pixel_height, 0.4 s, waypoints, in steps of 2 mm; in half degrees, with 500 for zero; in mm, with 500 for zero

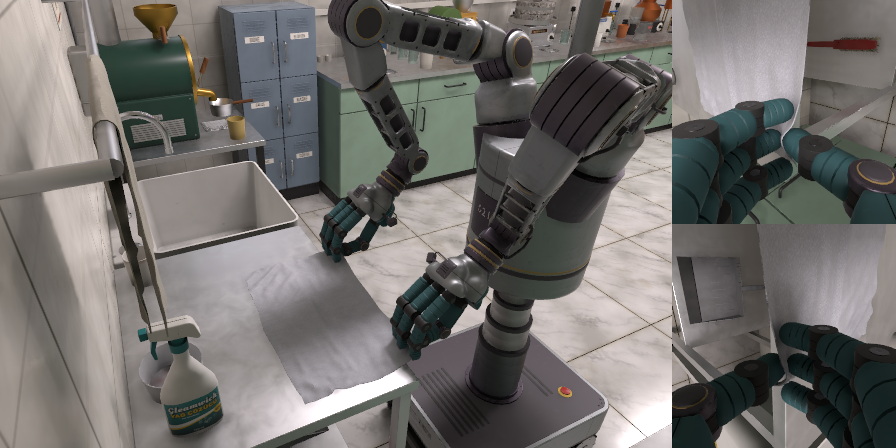R -4 806 1182, -63 72 -30, -65 -70 -30, 0, tips 0 -12 230, 37 8 233, 0 15 235, -37 9 233. L 168 804 810, -63 71 -30, 65 70 30, 0, tips 0 13 233, 37 -2 232, 0 -14 236, -37 -2 233. Camera 1695, 0 52 86, 100 0 0

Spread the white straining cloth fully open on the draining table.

R341244449510500478500t500506498i500500500m500494497r500500500 L418333450510500478500t500487494i500501500m500512496r500500500
